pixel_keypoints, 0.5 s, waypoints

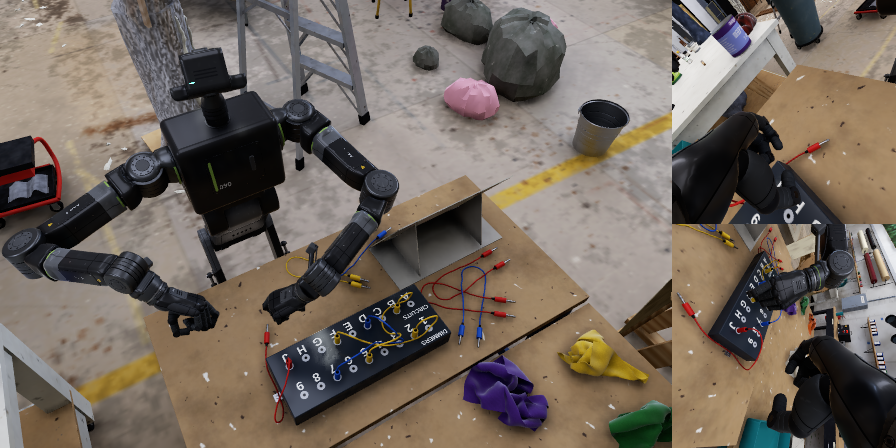R -325 259 1172, 15 93 35, 97 -20 13, 17, tips 17 24 106, 17 69 107, 6 43 74, -10 40 66, -22 39 59. L -134 237 1346, 2 58 81, 100 -9 3, 17, tips 17 -24 107, 17 -69 108, 6 -43 74, -10 -41 66, -22 -39 59. Base. Camera 1365, -3 -64 -77

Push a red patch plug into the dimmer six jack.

R325599463331666474348661474t500501500i499500500m500500501r500500499l500500500 L419634543430650547420651548t500500500i501500500m500500500r500500500l500500500 B500500500
